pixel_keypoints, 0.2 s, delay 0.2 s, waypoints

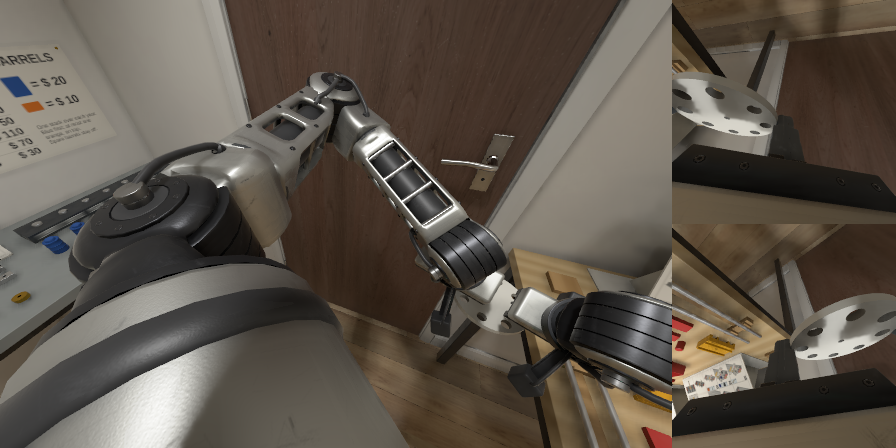R 327 166 366, 38 34 86, -73 -45 51, 0. L 222 104 435, 37 34 87, -75 -45 49, 0. Base. Head 58 42. Camera 1272, 0 -74 -67

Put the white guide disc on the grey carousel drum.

R734656499705657496687642503 L619563498607573500621585493 B491500491 E496501
